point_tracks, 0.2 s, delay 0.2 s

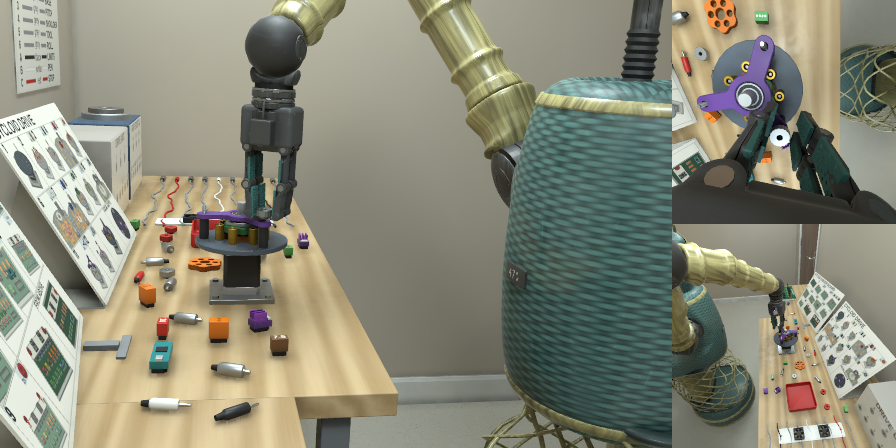R -101 -30 1045, -7 97 23, 96 13 -25, 29. Camera 375, 5 -97 -23
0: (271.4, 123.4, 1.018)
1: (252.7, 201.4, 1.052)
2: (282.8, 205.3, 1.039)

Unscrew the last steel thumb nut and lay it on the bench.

0: (266.6, 124.1, 1.006)
1: (248.4, 203.1, 1.040)
2: (278.2, 206.8, 1.028)
